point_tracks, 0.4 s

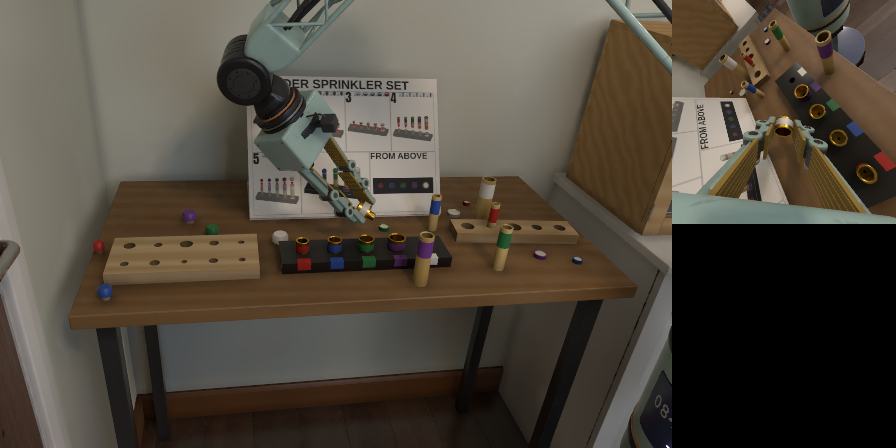R 42 -38 1074, 54 61 58, -44 79 -41, 34. Base. Camera 1368, 6 -87 -48
0: (322.3, 161.7, 1.004)
1: (362.5, 192.6, 1.086)
2: (350.5, 214.3, 1.063)
base: (0.000, 0.000, 0.000)

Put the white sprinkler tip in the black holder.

0: (345.6, 161.2, 0.980)
1: (378.8, 195.5, 1.067)
2: (364.2, 212.4, 1.055)
